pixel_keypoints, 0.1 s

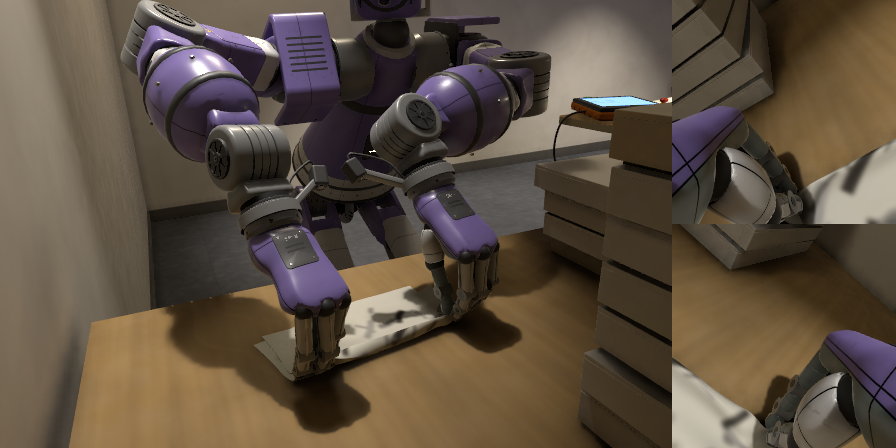R -14 137 519, 5 94 34, 52 26 -81, 0, tips 15 38 124, 21 47 125, 5 46 125, -13 47 122. L 139 97 603, 6 94 34, -52 -26 81, 0, tips 18 -42 123, 19 -57 125, 5 -46 124, -12 -48 122. Camera 331, -6 -94 -34

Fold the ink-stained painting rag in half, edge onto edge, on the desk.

R480540491482693495494710488t500495500i500515501m499518501r500516500 L620480492610616496625629490t497510501i501492500m499480503r499482501
